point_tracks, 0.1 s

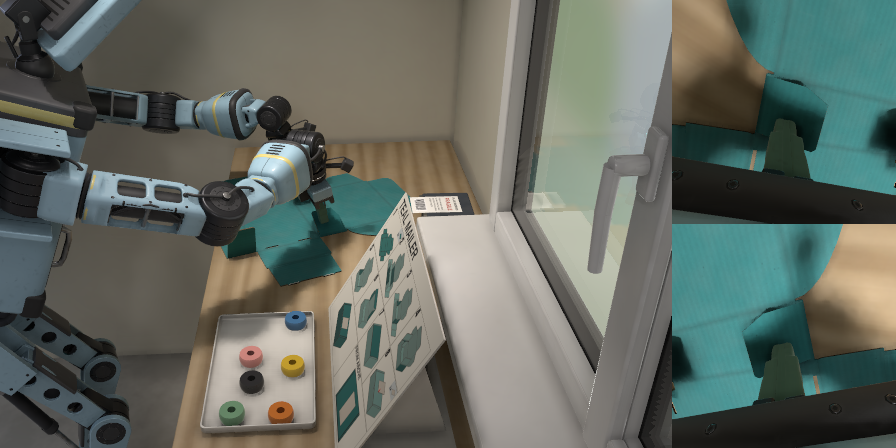R -31 -16 1681, 18 75 64, 37 55 -75, 0. L -100 -97 1822, 25 84 48, 37 37 -85, 0. Base. Camera 876, -2 -86 -51
0: (312.1, 176.8, 1.604)
1: (320.5, 213.9, 1.688)
2: (323.5, 218.4, 1.673)
10: (283.4, 144.5, 1.764)
11: (297.9, 187.0, 1.813)
12: (295.4, 184.5, 1.830)
base: (0.000, 0.000, 0.000)

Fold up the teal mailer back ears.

0: (312.5, 182.9, 1.613)
1: (320.3, 218.5, 1.700)
2: (323.3, 223.4, 1.685)
10: (284.1, 150.8, 1.773)
11: (299.1, 193.2, 1.818)
12: (296.6, 190.8, 1.836)
